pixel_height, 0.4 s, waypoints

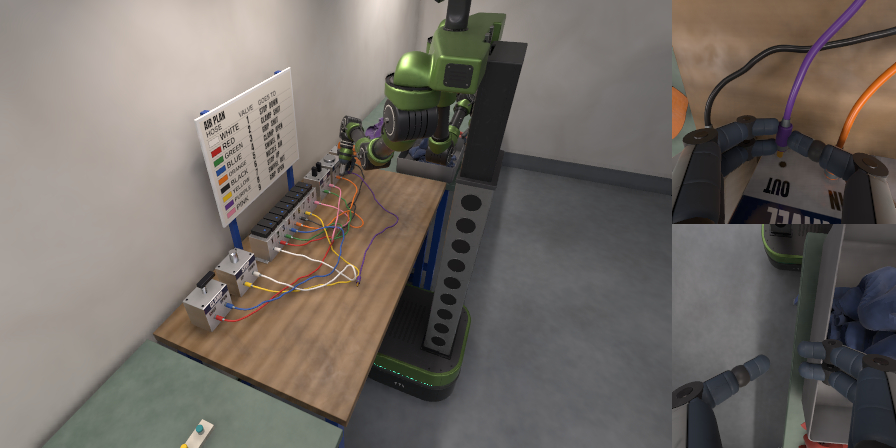R 651 866 1683, -4 99 -16, -97 0 25, 27, tips 0 -22 129, 12 21 131, -12 21 130. L 30 929 1559, 6 98 18, -44 18 -88, 7, tips 0 11 127, 12 -12 131, -12 -13 130. Base. Camera 969, -2 62 78, 100 3 0

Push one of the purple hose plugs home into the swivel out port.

R473145103500500500501t500500500i500500500m500500500 L346172043504493508493t500487493i500510495m500510495 B500500500
